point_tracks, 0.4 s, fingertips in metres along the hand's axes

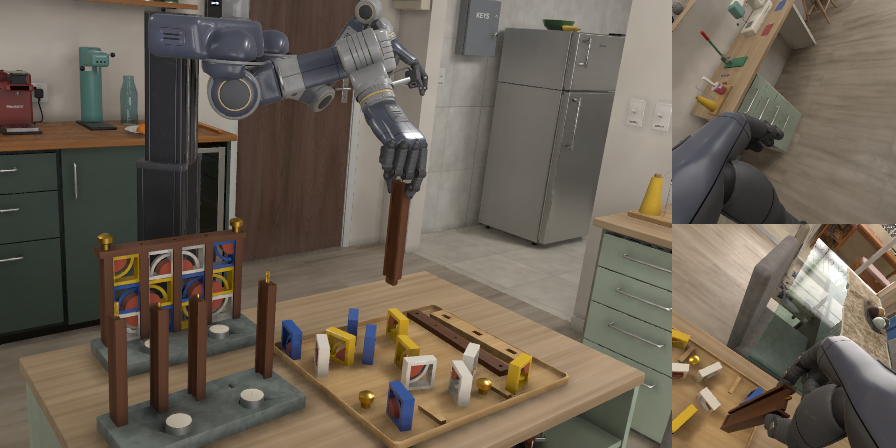R 106 -59 1100, -7 95 29, 60 27 -75, 13, tips 15 28 124, 17 67 125, 7 45 63, -10 41 58, -21 38 54. L 188 -383 1904, -8 96 28, -99 -10 6, 96, tips 15 12 123, 21 -106 124, 4 -106 125, -13 -107 122, -28 -104 102. Base. Camera 604, 7 -96 -28
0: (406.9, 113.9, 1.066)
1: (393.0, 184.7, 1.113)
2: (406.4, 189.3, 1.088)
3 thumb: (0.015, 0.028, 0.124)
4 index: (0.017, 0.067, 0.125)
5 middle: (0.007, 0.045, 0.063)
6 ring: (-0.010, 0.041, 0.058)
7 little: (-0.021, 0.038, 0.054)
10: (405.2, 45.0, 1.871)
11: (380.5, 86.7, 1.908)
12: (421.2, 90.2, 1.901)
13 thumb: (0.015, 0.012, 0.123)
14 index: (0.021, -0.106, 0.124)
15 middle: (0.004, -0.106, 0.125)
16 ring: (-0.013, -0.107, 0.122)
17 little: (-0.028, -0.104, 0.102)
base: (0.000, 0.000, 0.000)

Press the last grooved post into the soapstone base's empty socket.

0: (354.4, 95.9, 1.014)
1: (344.6, 171.8, 1.056)
2: (352.5, 174.5, 1.040)
3 thumb: (0.018, 0.052, 0.116)
4 index: (0.019, 0.042, 0.116)
7 little: (-0.020, 0.038, 0.054)
10: (405.4, 45.2, 1.871)
11: (380.6, 86.8, 1.908)
12: (421.3, 90.3, 1.901)
